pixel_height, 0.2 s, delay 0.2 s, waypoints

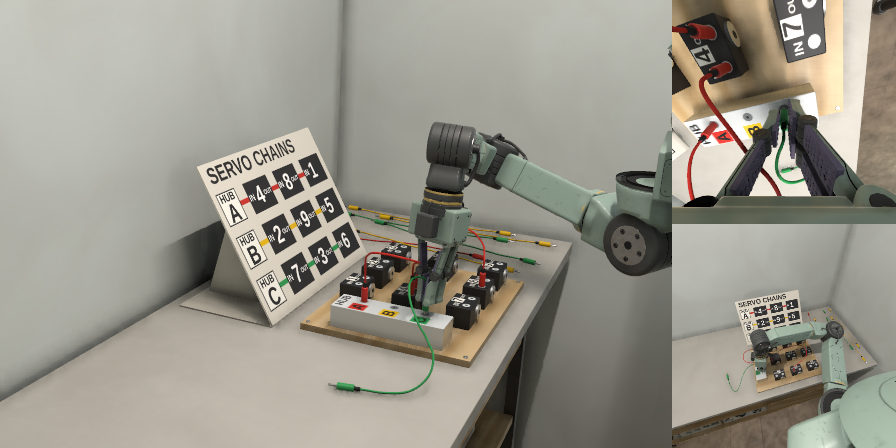R 170 515 1261, -9 99 -10, 77 1 -64, 9. Base. Camera 604, 1 30 95, 100 -3 0

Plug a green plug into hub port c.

R427296082500500500496 B500500500
